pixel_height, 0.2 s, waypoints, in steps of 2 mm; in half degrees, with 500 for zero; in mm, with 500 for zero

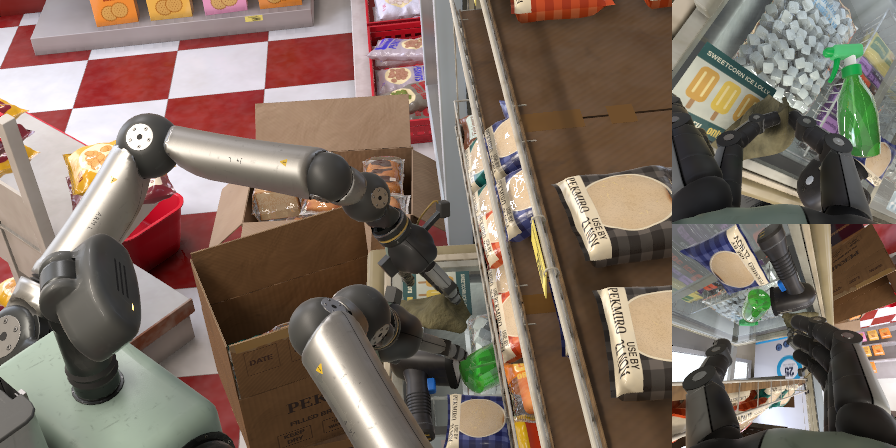R -20 1101 1127, 23 79 57, -93 0 37, 72, tips 0 -72 145, 23 17 147, 0 18 147, -23 17 147. L 48 1222 1360, 50 87 -3, 43 -28 -86, 5, tips 0 12 146, 23 -105 127, 0 -10 144, -23 -97 134. Camera 2109, -7 61 79, 99 11 0

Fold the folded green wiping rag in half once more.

R408343504500500500501t500500500i500500500m500500500r500500500 L447292443496497502495t500497499i500499499m500503499r500500500
